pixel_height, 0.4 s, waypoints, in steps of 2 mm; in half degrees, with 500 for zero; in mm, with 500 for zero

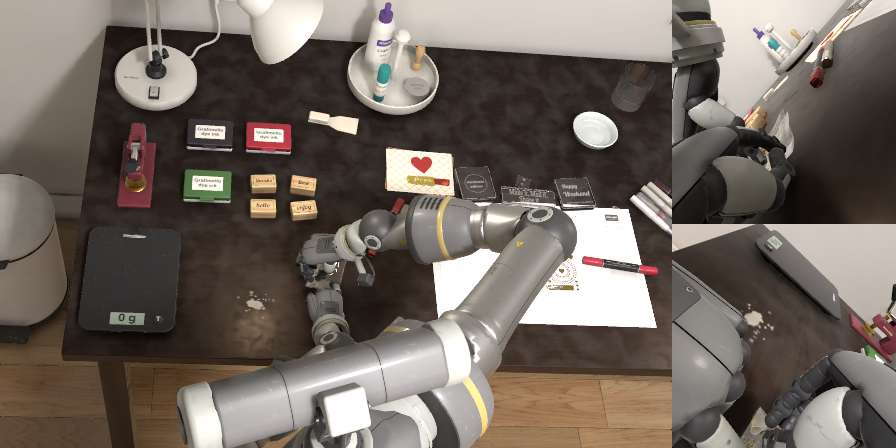R 155 1585 960, 0 100 2, -99 0 15, 1, tips 12 31 104, 18 43 105, 3 45 104, -11 42 103, -23 42 92. L 180 1610 899, -9 93 35, 1 35 -94, 0, tips 27 -65 80, 24 -92 102, 5 -33 54, -8 -32 50, -18 -32 46. Camera 2360, 10 82 56, 99 -12 0

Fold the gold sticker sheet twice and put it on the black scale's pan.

R313277385499500495499t502510496i499496499m500499500r501498499 L324311374499500500500t500500500i500504502m499500500r500500500l500501501
